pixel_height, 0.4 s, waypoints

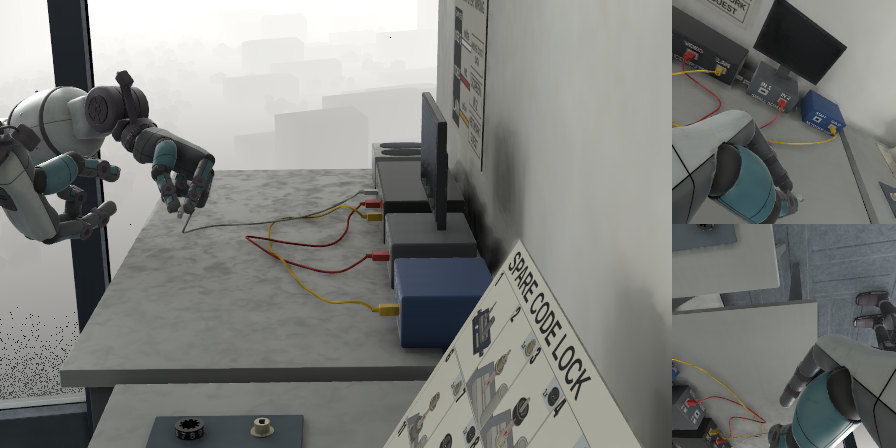R -295 337 1184, 59 9 80, -19 98 3, 12, tips 22 35 153, 23 81 155, 9 55 92. L -244 438 1465, 8 49 -87, -95 -23 -21, 0, tips 23 -44 154, 25 -67 156, 9 -56 79. Base. Camera 556, 0 31 95, 100 1 0

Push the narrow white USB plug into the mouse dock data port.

R103191219500500500501t500500500i500501500m500500500 L204183130497474523501t502484495i503517494m500500500 B500500500
